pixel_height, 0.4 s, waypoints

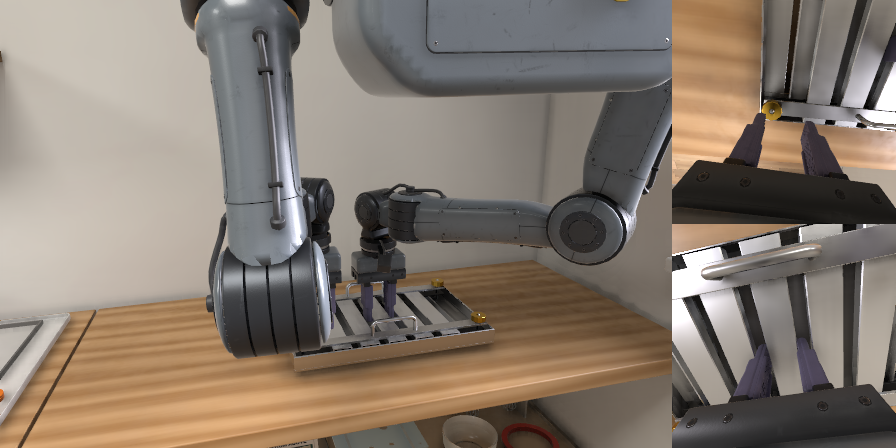R 72 415 881, 0 100 0, -97 0 -23, 33. L -49 367 751, 0 100 -1, 99 0 14, 46. Base. Camera 458, -1 26 97, 100 3 0

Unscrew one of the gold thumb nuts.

R377316032500500500515 L312319091500500500500 B500500500
